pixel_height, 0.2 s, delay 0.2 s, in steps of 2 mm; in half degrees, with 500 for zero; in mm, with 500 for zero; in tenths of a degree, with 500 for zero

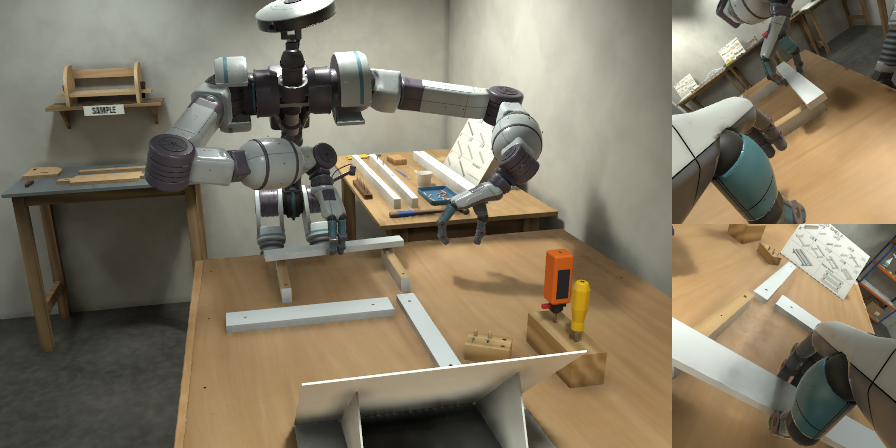R -22 630 1722, 0 100 1, 17 1 -99, 38, tips 20 28 153, 31 86 154, 6 87 155. L 328 606 1687, -15 99 -3, 98 15 16, 76, tips 21 -10 153, 29 -106 154, 5 -106 155. Base. Camera 1496, -1 31 95, 100 3 0

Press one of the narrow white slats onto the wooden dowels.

R334243434500503501485t505541486i498474491m500484494 L460236445500500500501t500500500i500500500m500500500 B500500500
